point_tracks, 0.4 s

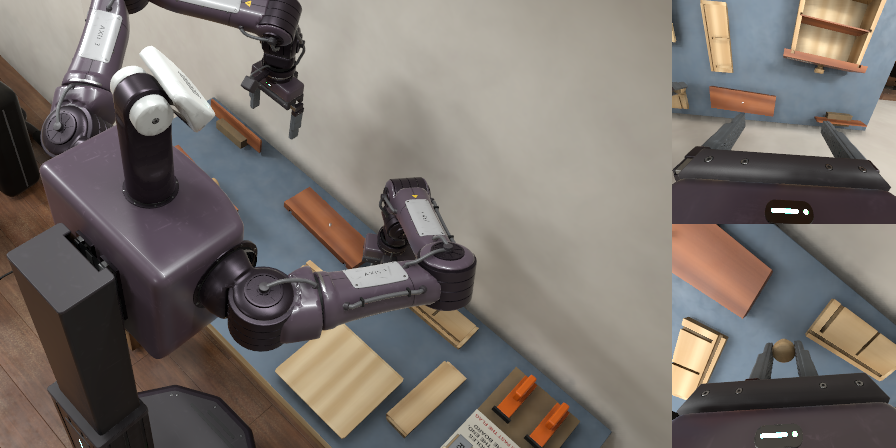R 103 118 1593, -14 61 78, 99 17 4, 29. L -134 -230 1513, -14 61 78, -72 -60 34, 110. Base. Camera 1367, 13 -61 -78
0: (390.6, 243.8, 1.499)
1: (369.6, 273.1, 1.592)
2: (390.8, 276.6, 1.594)
10: (277.0, 73.1, 1.419)
11: (252.6, 100.1, 1.535)
12: (294.2, 133.1, 1.490)
base: (0.000, 0.000, 0.000)

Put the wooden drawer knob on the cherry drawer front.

0: (370.5, 210.5, 1.532)
1: (358.3, 244.5, 1.622)
2: (365.0, 240.9, 1.631)
10: (276.8, 73.1, 1.419)
11: (252.4, 100.0, 1.535)
12: (294.0, 133.0, 1.490)
